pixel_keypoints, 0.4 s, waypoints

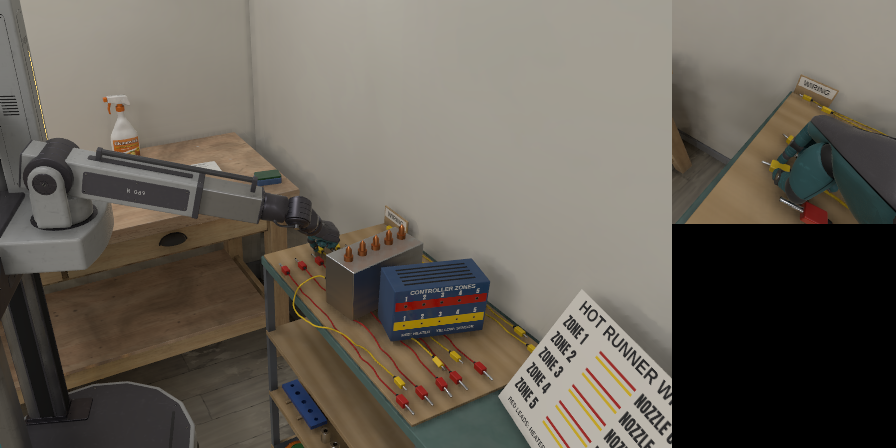R -49 69 1968, -19 68 71, 85 -24 46, 0, tips 14 38 121, 16 59 122, 7 33 77, -8 29 70, -16 30 59. Base. Camera 1884, 1 -88 -48

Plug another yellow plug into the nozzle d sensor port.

R491480485483524488488522487t507539474i509458476m500499495r500500496l500501499 B500501500
